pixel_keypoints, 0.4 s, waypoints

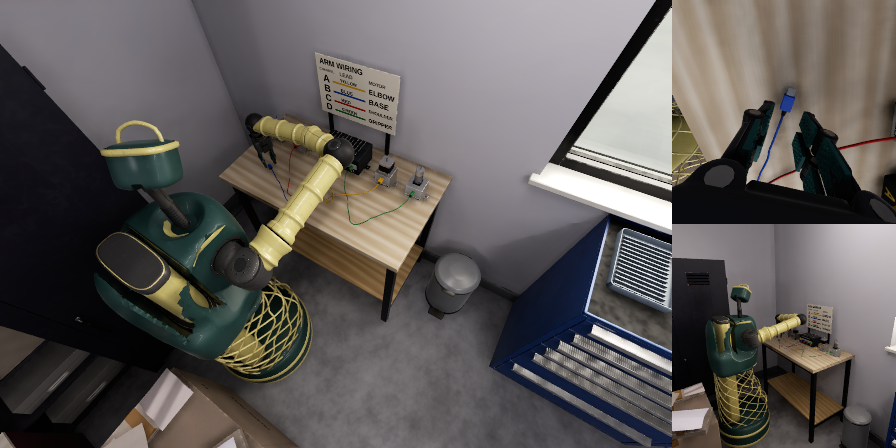R -340 -321 1610, 8 55 83, 87 -45 22, 36. Base. Camera 1201, -8 -55 -83

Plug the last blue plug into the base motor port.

R428387522428416520440409522 B500500500
